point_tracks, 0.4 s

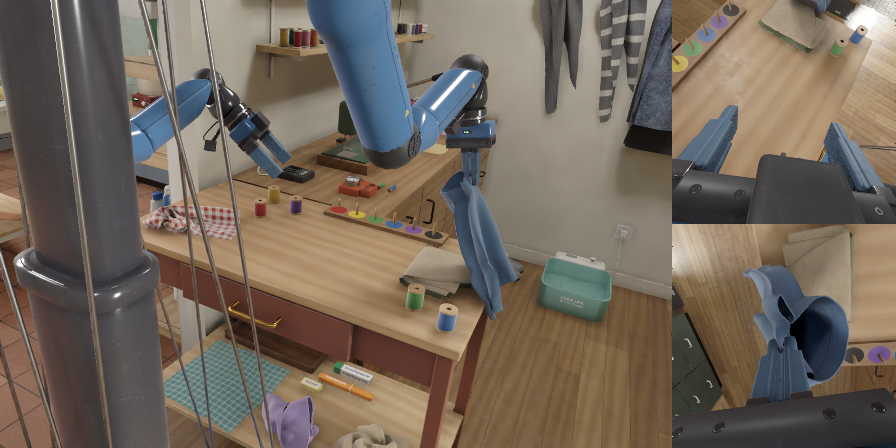R 298 -99 1113, 12 94 33, -88 -5 48, 4. L -126 -135 1141, 66 71 25, -10 41 -90, 94. Base. Camera 1419, 7 -91 -42
0: (469.2, 122.9, 1.074)
1: (476.7, 177.9, 1.107)
2: (465.7, 177.8, 1.119)
10: (240.8, 122.3, 1.111)
11: (273.2, 171.0, 1.089)
12: (283.5, 155.4, 1.193)
base: (0.000, 0.000, 0.000)

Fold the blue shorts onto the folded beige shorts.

0: (469.1, 122.8, 1.074)
1: (475.6, 177.9, 1.108)
2: (466.4, 177.8, 1.118)
10: (240.7, 122.3, 1.111)
11: (273.1, 171.0, 1.089)
12: (283.5, 155.4, 1.193)
